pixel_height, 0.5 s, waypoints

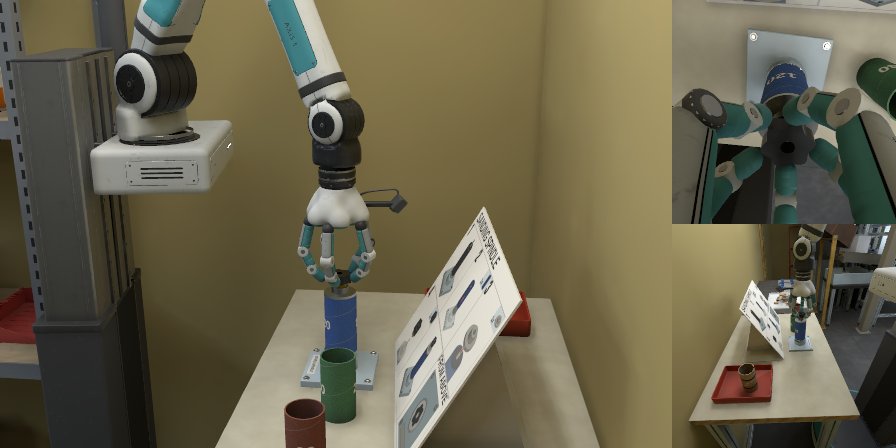R -3 439 1177, 0 100 0, -82 0 -57, 38, tips 0 -28 145, 22 -17 145, 18 20 146, -15 23 146, -28 -3 146. Camera 619, 0 29 96, 100 2 0

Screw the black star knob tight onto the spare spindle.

R337243230508498488542t500479501i524502501m510520500r487516500l482488500
